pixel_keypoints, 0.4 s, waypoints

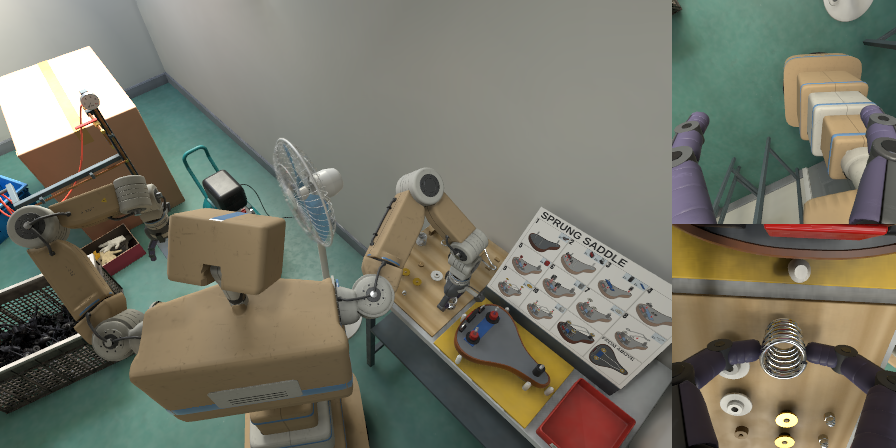R 363 247 1269, 6 63 77, -76 53 -38, 32, tips 0 -25 130, 0 23 131. L -464 88 1184, 6 63 77, 99 -14 3, 126, tips 0 75 146, 0 -74 147. Base. Camera 1203, -7 -63 -77

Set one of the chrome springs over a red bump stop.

R627576466623602467615613471t500502499i500497499 L326505500 B500500500
